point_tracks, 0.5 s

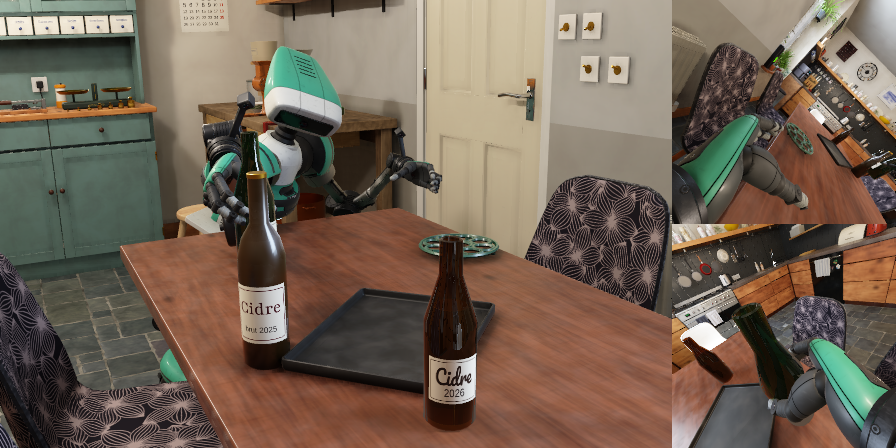R -131 -23 1175, 68 67 -31, -58 22 -79, 53, tips 14 13 124, 23 80 125, 6 82 125, -10 43 56, -22 42 51. L 215 -127 1990, -38 37 -85, -92 -4 39, 96, tips 15 12 123, 21 -106 124, 4 -106 125, -13 -107 122, -28 -104 102. Camera 1238, -3 -97 -25
0: (209.7, 162.1, 1.213)
1: (269.7, 204.3, 1.204)
2: (240.0, 213.3, 1.146)
3: (0.014, 0.013, 0.124)
4: (0.023, 0.080, 0.125)
5: (0.006, 0.082, 0.125)
6: (-0.010, 0.043, 0.056)
7: (-0.022, 0.042, 0.051)
10: (424.1, 164.5, 2.092)
11: (392.6, 177.0, 2.012)
12: (432.7, 177.8, 1.967)
13: (0.015, 0.012, 0.123)
14: (0.021, -0.106, 0.124)
15: (0.004, -0.106, 0.125)
16: (-0.013, -0.107, 0.122)
17: (-0.028, -0.104, 0.102)

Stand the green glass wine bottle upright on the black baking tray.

0: (275.4, 171.1, 1.202)
1: (334.4, 214.3, 1.192)
2: (314.6, 222.1, 1.144)
3: (0.019, 0.050, 0.115)
4: (0.022, 0.060, 0.121)
5: (0.006, 0.063, 0.120)
6: (-0.010, 0.043, 0.055)
7: (-0.021, 0.042, 0.051)
10: (424.1, 164.5, 2.092)
11: (392.6, 177.0, 2.013)
12: (432.7, 177.8, 1.968)
